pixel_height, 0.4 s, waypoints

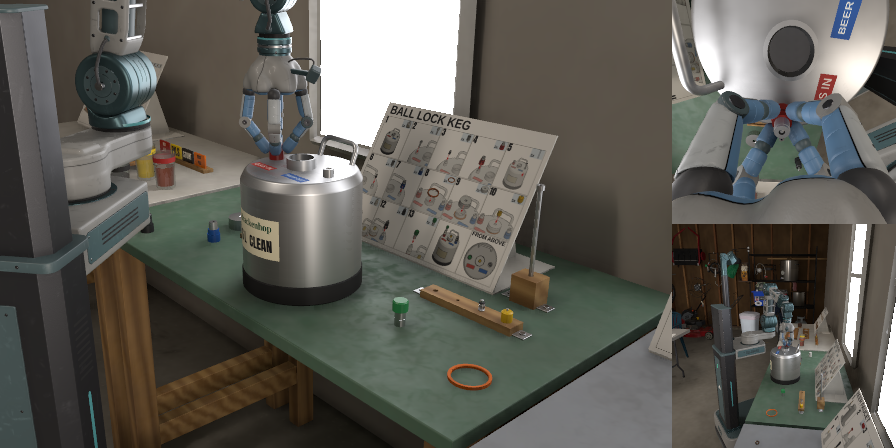R -106 311 1281, -1 100 -1, -100 -1 -3, 18, tips 0 -20 156, 17 0 156, 0 18 157, -21 0 157. Base. Camera 554, 0 34 94, 100 -1 0

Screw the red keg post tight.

R275143243500501500509t500496500i505500500m500505500r496500500 B500500500
